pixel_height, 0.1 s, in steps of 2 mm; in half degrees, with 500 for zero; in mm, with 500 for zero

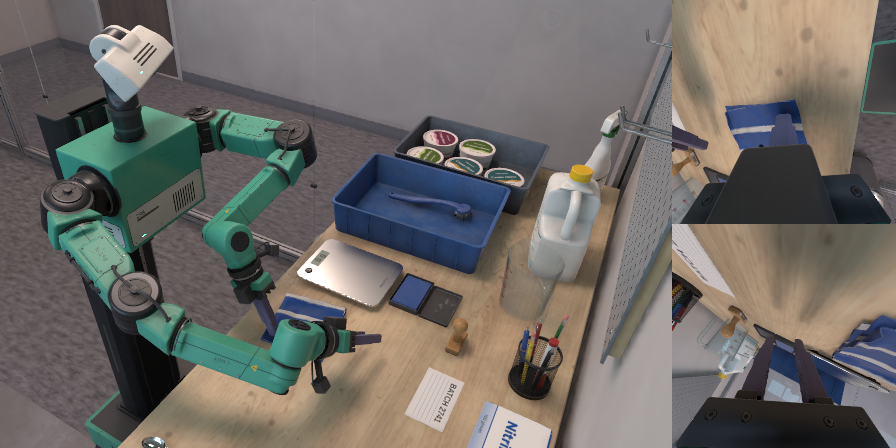R 87 856 755, 62 56 55, -78 38 49, 29. L -111 889 802, 34 92 -19, -80 39 45, 0. Camera 1807, 2 60 80, 100 -3 0

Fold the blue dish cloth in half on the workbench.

R353336475492501522471 L273329458500500500500
